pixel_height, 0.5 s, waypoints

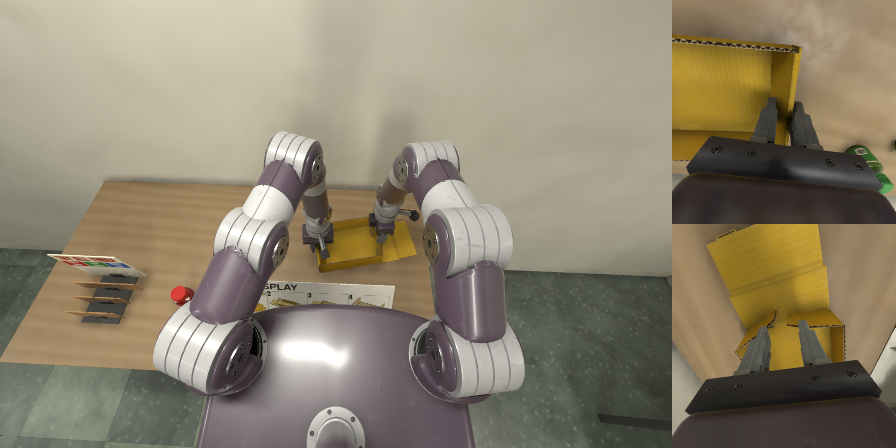R 150 848 458, 1 100 1, 8 1 -100, 41. L -60 866 415, -5 100 0, -100 -5 -7, 23. Base. Camera 918, 0 86 51, 100 0 0

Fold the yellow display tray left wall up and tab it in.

R379233067500500500501 L317251050500500495499 B500500500
